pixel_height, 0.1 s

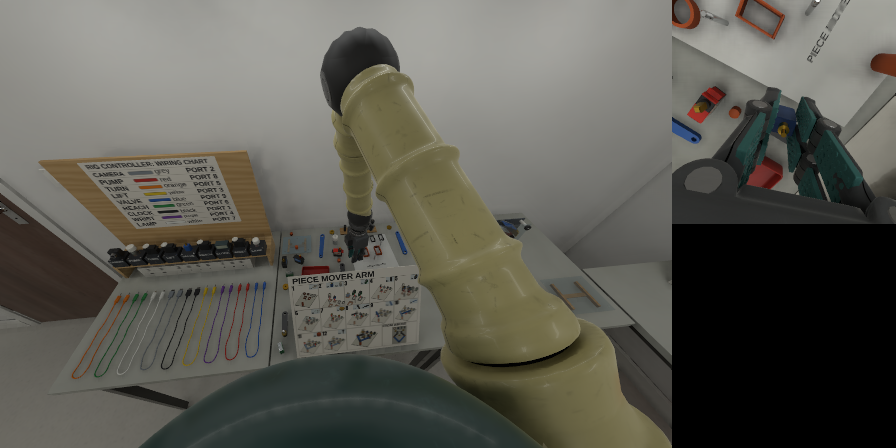R 82 758 571, 0 100 -1, 39 -1 -92, 19. Base. Head -5 45. Camera 854, 0 71 71, 100 0 0

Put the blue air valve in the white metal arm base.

R357246097501506500481 B500500500
